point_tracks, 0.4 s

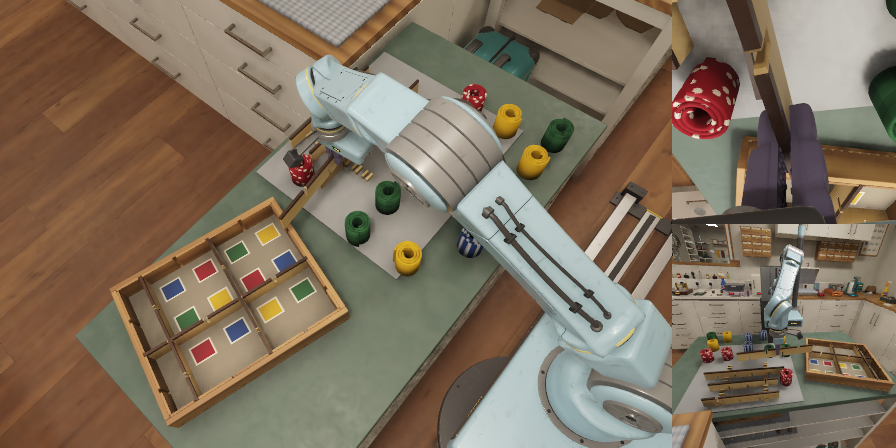R -2 -133 947, 7 44 89, 81 50 -31, 4. Base. Camera 910, -7 -44 -89
0: (328.9, 116.0, 0.840)
1: (328.9, 152.4, 0.951)
2: (338.7, 158.0, 0.943)
base: (0.000, 0.000, 0.000)

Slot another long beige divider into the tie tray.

0: (315.5, 125.7, 0.833)
1: (317.2, 162.8, 0.942)
2: (326.8, 165.3, 0.938)
